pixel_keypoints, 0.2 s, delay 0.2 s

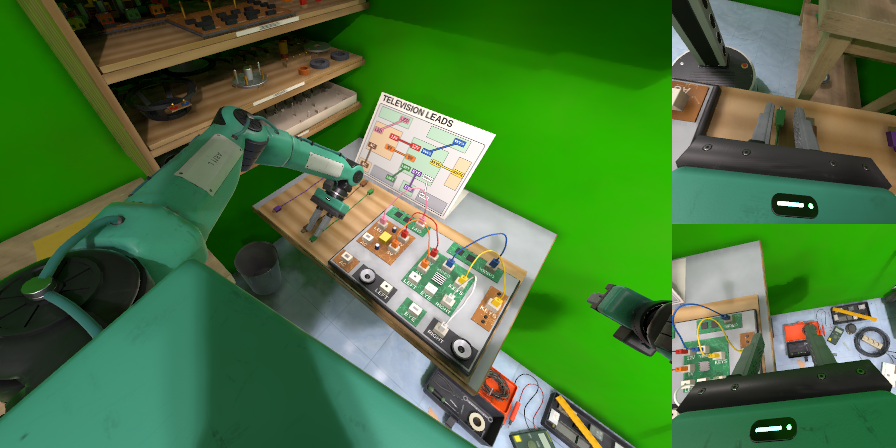R 490 152 466, 43 14 89, 74 52 -44, 55. L -69 19 835, -52 85 10, -74 -51 44, 26. Base. Head 32 50. Camera 704, 0 -64 -77

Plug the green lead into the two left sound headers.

R823650499753608499804651499 L498460504473505499481513504 B500500500 E500500
